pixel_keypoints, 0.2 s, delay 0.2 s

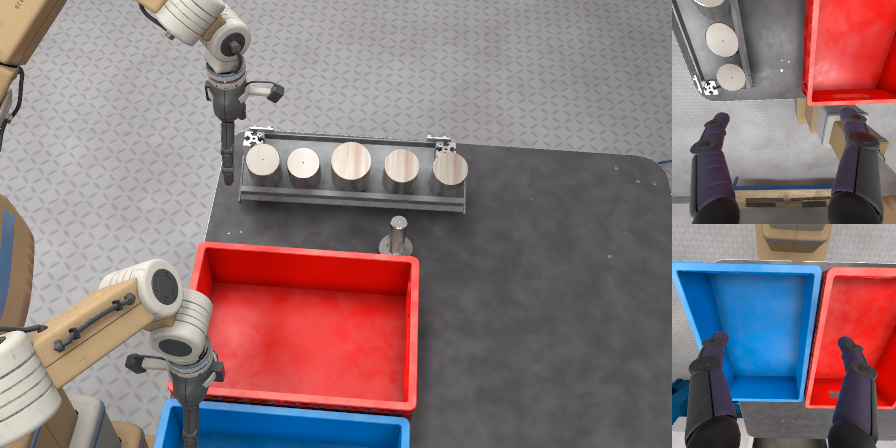R -191 263 1173, -2 61 79, 10 -79 61, 126, tips 0 -74 146, 0 74 147. L -169 -135 1377, -1 62 79, -7 79 -61, 126, tips 0 75 146, 0 -74 147. Camera 1329, 2 -61 -80

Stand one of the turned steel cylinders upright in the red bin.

R357713500 L392298511407425503397342509
